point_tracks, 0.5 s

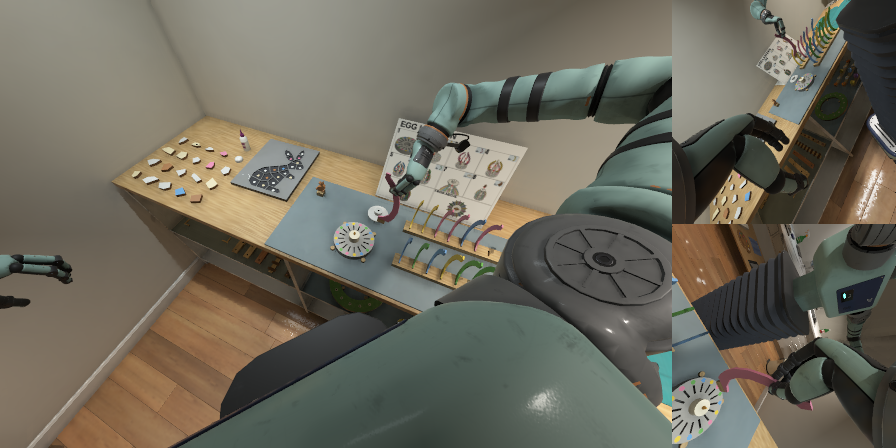R 146 -83 539, -40 43 81, -36 74 -57, 1, tips 13 31 105, 18 46 105, 3 43 106. L -497 111 379, 1 57 82, -71 59 -39, 46, tips 12 -10 104, 18 -69 106, 3 -69 106. Base. Head -25 55. Camera 709, 0 -57 -82
0: (433.3, 154.8, 0.441)
1: (396.7, 185.7, 0.545)
2: (394.8, 191.5, 0.533)
3: (0.013, 0.031, 0.105)
4: (0.018, 0.046, 0.105)
5: (0.003, 0.043, 0.106)
10: (-63.1, 257.2, 0.281)
11: (16.9, 302.6, 0.367)
12: (64.6, 275.1, 0.392)
13: (0.012, -0.010, 0.104)
14: (0.018, -0.069, 0.106)
15: (0.003, -0.069, 0.106)
base: (0.000, 0.000, 0.000)
head: (-0.438, 0.959)

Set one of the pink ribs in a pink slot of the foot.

0: (410.8, 195.3, 0.542)
1: (383.0, 214.2, 0.645)
2: (381.2, 219.3, 0.634)
3: (0.014, 0.034, 0.104)
4: (0.018, 0.044, 0.105)
5: (0.003, 0.042, 0.104)
10: (-62.3, 256.7, 0.280)
11: (17.4, 302.2, 0.366)
12: (65.3, 274.7, 0.392)
13: (0.013, -0.010, 0.104)
